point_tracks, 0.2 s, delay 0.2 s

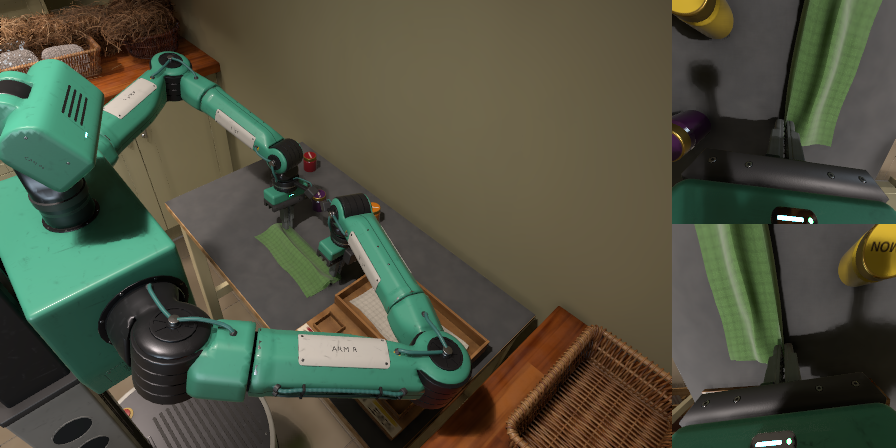R -2 115 1075, -16 69 71, 75 -37 54, 3. L -133 -1 1187, -3 80 60, -76 37 -53, 3. Base. Camera 863, 3 -71 -71
0: (342.8, 237.2, 0.990)
1: (330.7, 271.2, 1.069)
2: (337.7, 267.2, 1.081)
10: (284.9, 185.5, 1.115)
11: (283.0, 224.2, 1.181)
12: (290.0, 221.1, 1.193)
base: (0.000, 0.000, 0.000)

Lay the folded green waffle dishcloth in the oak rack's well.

0: (335.6, 214.4, 0.916)
1: (323.6, 252.5, 0.996)
2: (330.2, 248.9, 1.007)
10: (274.0, 161.9, 1.041)
11: (273.2, 204.3, 1.108)
12: (279.7, 201.6, 1.118)
